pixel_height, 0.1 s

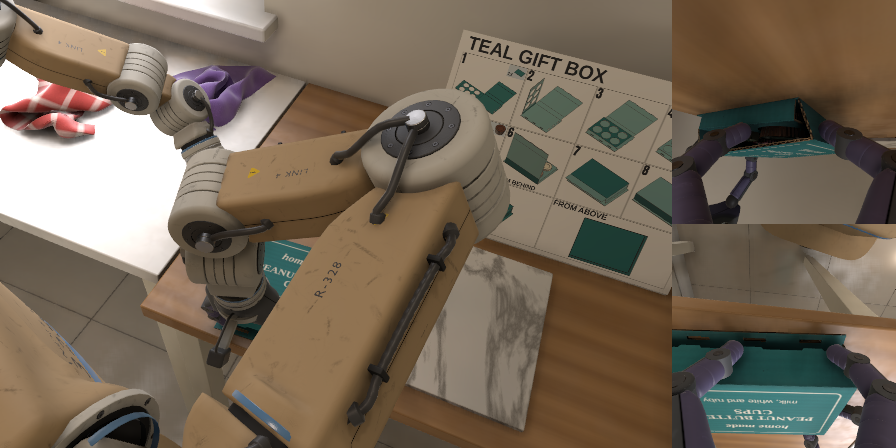R -64 674 384, 6 98 20, -95 0 31, 75, tips 0 -45 146, 0 47 147. L -80 683 524, 49 64 -59, 73 8 68, 58, tips 0 38 140, 0 -37 142. Base. Camera 710, 5 76 65, 100 -6 0

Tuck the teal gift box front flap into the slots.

R256332029500500500498t500500500i500498500 L253250027500503501472t500489498i500516496 B500500500
